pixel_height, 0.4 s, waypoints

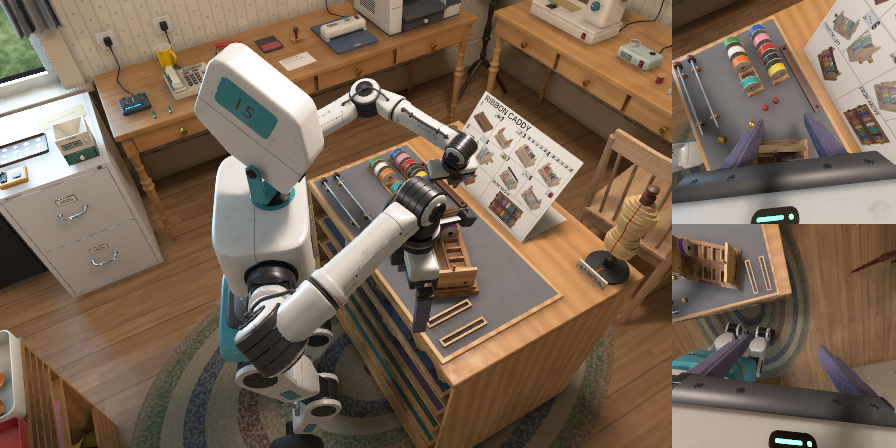R 98 796 516, 0 100 0, 11 0 -99, 128. L 257 1043 1060, -5 91 42, 99 -2 16, 74. Base. Camera 1212, -4 75 66, 100 6 0

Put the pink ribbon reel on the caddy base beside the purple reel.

R410294416500500500500 L420160137473479493500 B500500500
